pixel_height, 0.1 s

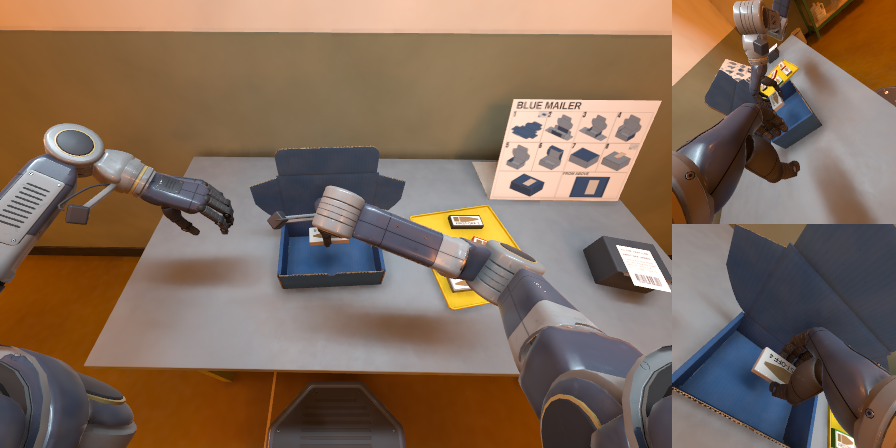R -23 524 371, 1 100 -1, -12 1 99, 39, tips 16 19 124, 21 72 125, 4 72 125, -13 72 122, -27 69 110. L -267 453 330, 14 99 0, -99 14 -2, 51, tips 15 -14 124, 21 -80 125, 4 -81 125, -12 -81 122, -28 -83 109. Base. Head 0 53. Camera 655, 0 80 60, 100 0 0

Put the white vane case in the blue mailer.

R308236114501506501485t501522495i499487498m500494498r500498499l500500500 L208228202500500500501t500500500i500500500m500500500r500500500l500500500 B500500500
